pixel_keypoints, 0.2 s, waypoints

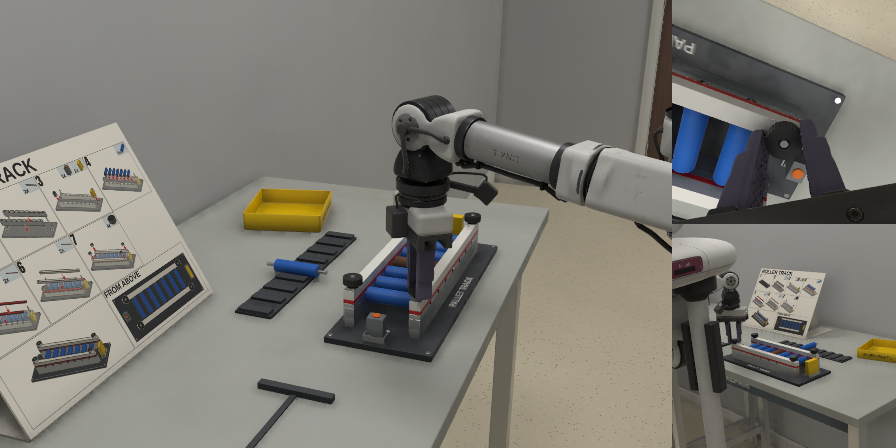R 113 83 1098, 1 94 34, 23 33 -91, 26. Base. Camera 1354, -1 -94 -34

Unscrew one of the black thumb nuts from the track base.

R584465499571584491592596507 B500500500
